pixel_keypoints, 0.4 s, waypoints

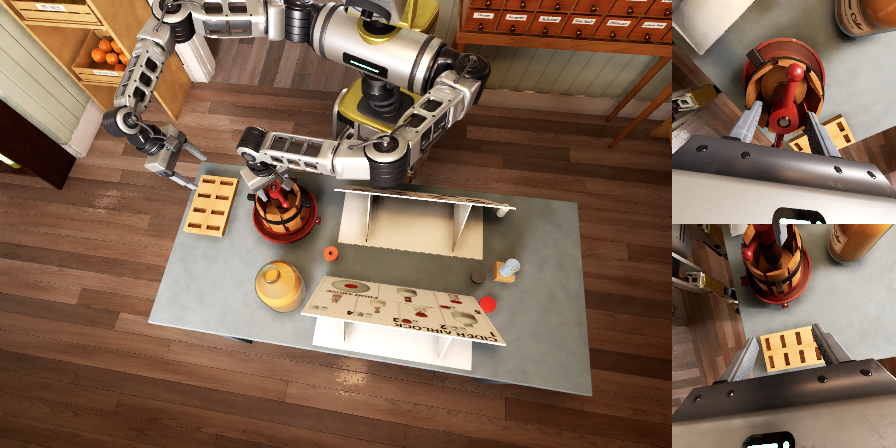R -360 -138 991, 49 39 78, -16 92 -36, 76. L -163 -92 1017, 7 38 92, -83 53 -16, 60. Base. Camera 1922, -7 -38 -92

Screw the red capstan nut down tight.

R322381500366396500356443500 L421365395 B500500500
